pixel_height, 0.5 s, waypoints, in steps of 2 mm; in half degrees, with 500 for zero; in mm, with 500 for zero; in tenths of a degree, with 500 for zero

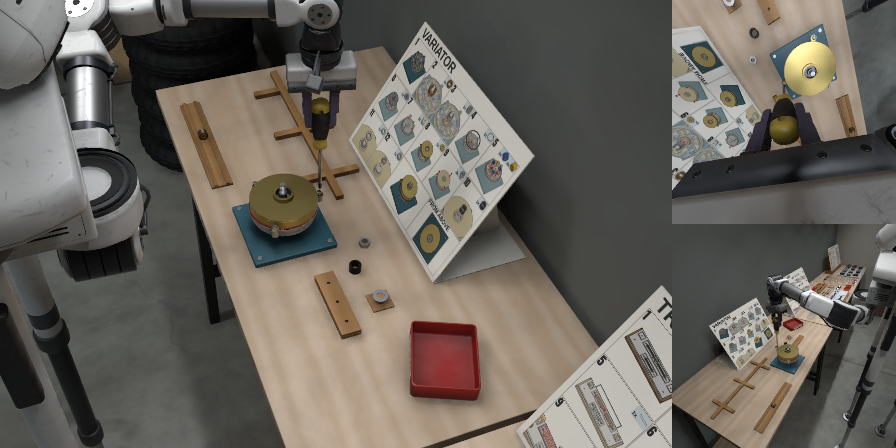R -4 889 1112, 0 100 0, -99 0 -12, 31. Base. Camera 1982, 2 72 70, 100 -3 0

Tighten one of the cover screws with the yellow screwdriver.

R320122542500487500469 B500500500
